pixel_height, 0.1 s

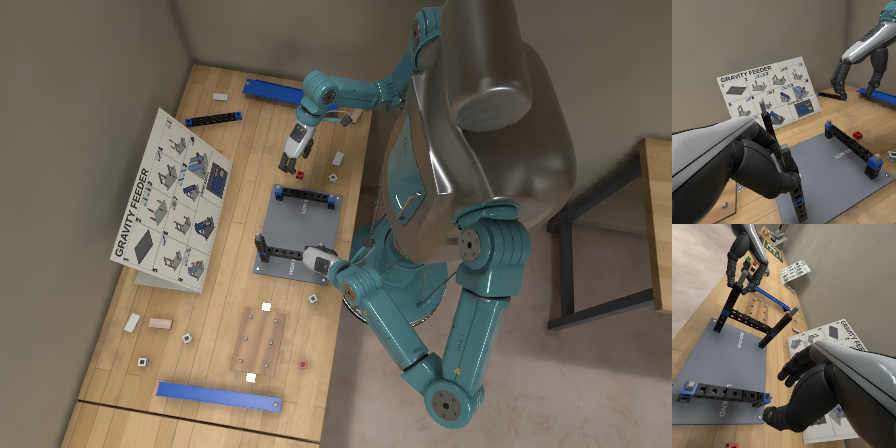R -49 1083 593, 0 100 0, -63 0 -78, 41, tips 15 18 124, 21 75 125, 4 75 125. L 14 1096 348, 8 87 49, 98 1 -18, 7, tips 16 -32 124, 15 -62 125, 7 -45 63. Base. Camera 1282, 4 93 36, 100 -5 0

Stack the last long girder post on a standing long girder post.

R298161199500500500499t500500500i500500500m500499500 L320250182500500500493t500492498i501507498m500500500 B500500500
